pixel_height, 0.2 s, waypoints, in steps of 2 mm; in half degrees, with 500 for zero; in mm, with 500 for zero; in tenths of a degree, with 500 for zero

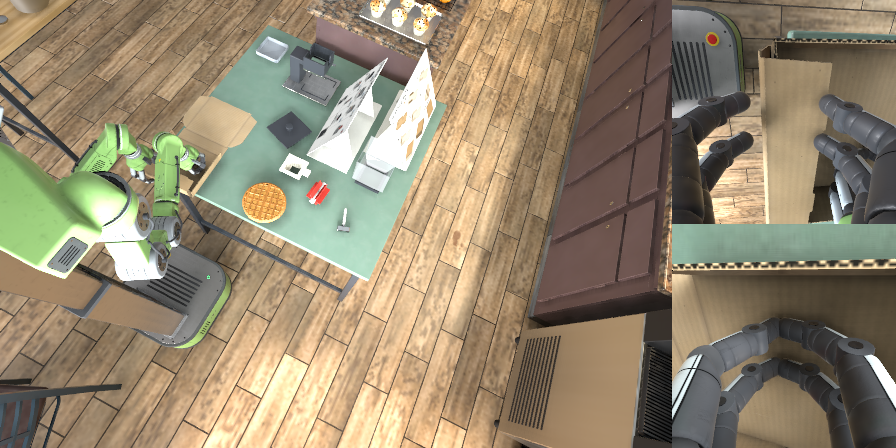R -434 1289 757, 11 96 27, -41 30 -86, 0, tips 18 -7 146, 18 2 144, -18 0 143, -18 -8 146. L -579 1234 690, 5 99 10, 42 -11 90, 52, tips 18 34 147, 18 -34 146, -18 -34 147, -18 34 146. Base. Camera 2064, 10 92 37, 99 -11 0

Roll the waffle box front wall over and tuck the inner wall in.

R198167380497500500501t500527484i500470480m500471480r500538475 L152170414501500500520t501513500i500492500m500491500r500513500 B500501500
